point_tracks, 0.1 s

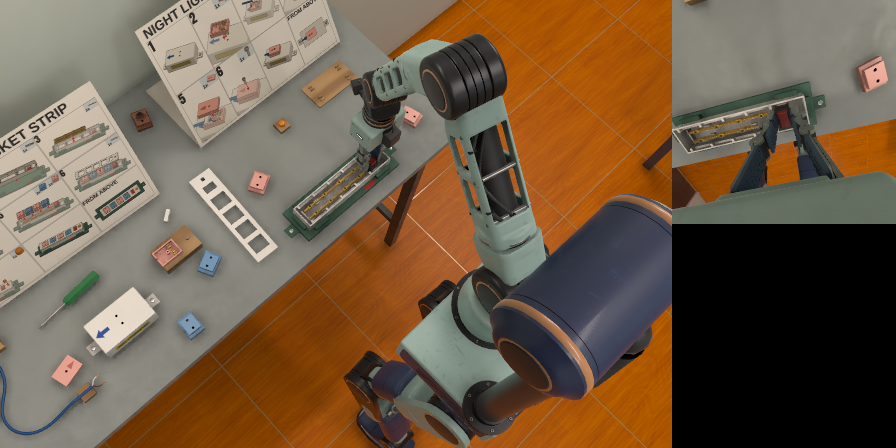R 72 -143 1587, -6 37 93, 72 -63 29, 23. Base. Camera 1467, 6 -36 -93
0: (374.5, 128.8, 1.475)
1: (361.5, 162.1, 1.581)
2: (375.7, 150.0, 1.593)
base: (0.000, 0.000, 0.000)

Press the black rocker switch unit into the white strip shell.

0: (374.6, 129.1, 1.476)
1: (359.7, 163.7, 1.580)
2: (377.5, 148.9, 1.596)
